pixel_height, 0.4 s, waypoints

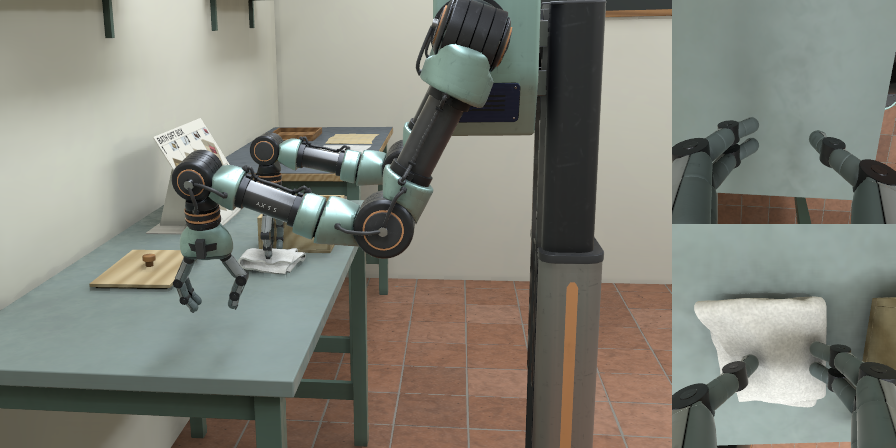R -163 523 1893, 0 100 0, 14 0 99, 50, tips 0 -34 145, 12 33 147, -12 33 147. L -226 478 1393, 3 98 17, 99 -1 -12, 50, tips 0 34 146, 12 -33 147, -12 -33 147. Base. Camera 563, -1 24 97, 100 2 0

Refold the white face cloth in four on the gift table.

R271249033500500500499t500500500i500500500m500500500 L212299085500500500499t500501500i500500500m500500500 B500500500
